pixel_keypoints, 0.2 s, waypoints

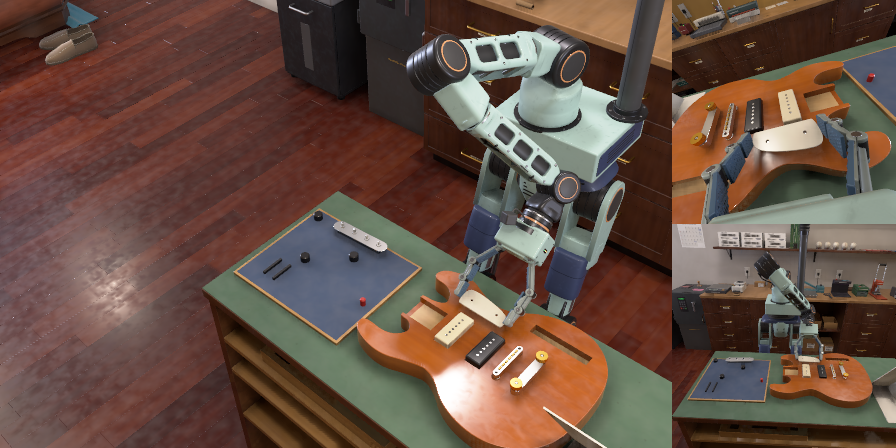R 297 162 1561, -53 85 -1, -71 -43 55, 107. Base. Camera 2097, -7 -74 -67

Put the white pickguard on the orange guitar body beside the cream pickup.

R678546502671644504623600500 B500500500
